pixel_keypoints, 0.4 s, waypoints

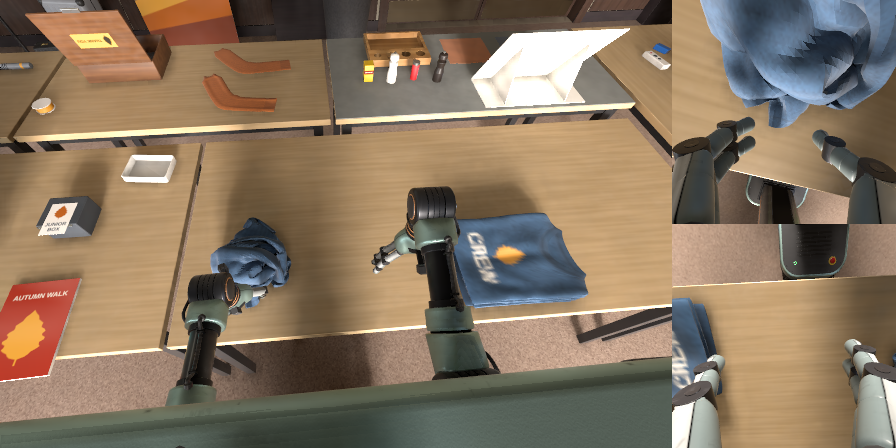R 170 93 764, 0 54 84, -100 7 -5, 126, tips 0 -75 146, 12 74 147, -12 74 147. L -238 205 842, 3 31 95, 93 -36 9, 63, tips 0 40 145, 12 -40 147, -12 -40 147. Base. Head -5 58. Camera 1663, 0 -54 -84

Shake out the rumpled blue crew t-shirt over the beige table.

R579519500 L398607522428604519396622518t500502500i500498500m500498500 B500500500
